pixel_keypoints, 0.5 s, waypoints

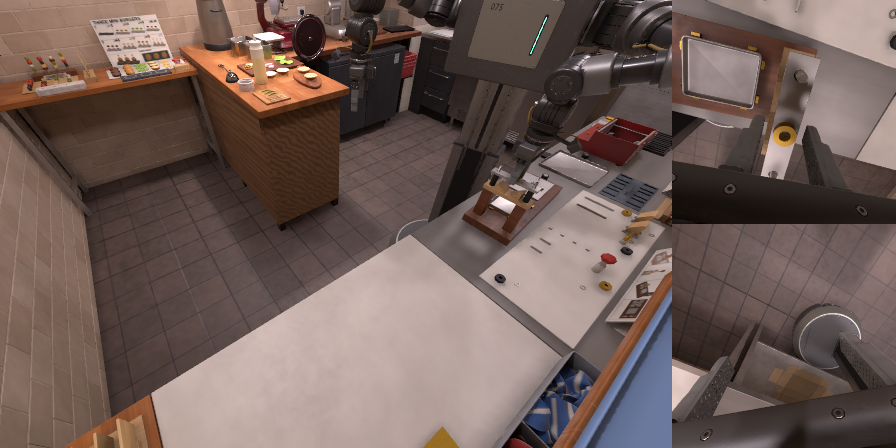R 76 -436 989, 0 71 71, 23 -69 69, 110. L 552 -142 855, 0 71 71, -76 45 -46, 40. Base. Camera 1580, 0 -70 -71

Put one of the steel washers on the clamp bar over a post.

R523259500 L703376428677438438686428433 B500500500
